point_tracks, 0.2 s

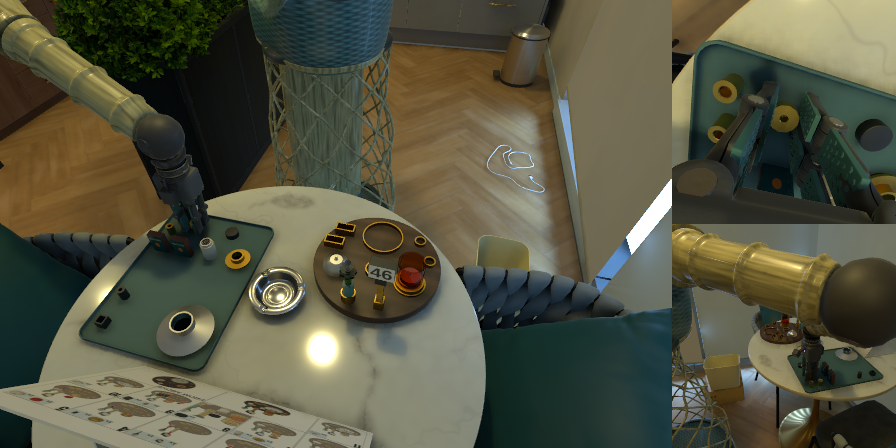R -334 -8 918, 2 69 72, 96 18 -20, 21. Camera 1431, -3 -69 -72
0: (177.6, 180.3, 0.832)
1: (185.7, 218.1, 0.922)
2: (201.3, 221.2, 0.914)

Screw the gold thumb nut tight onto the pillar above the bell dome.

0: (176.6, 172.3, 0.811)
1: (186.2, 212.1, 0.901)
2: (199.7, 214.6, 0.894)
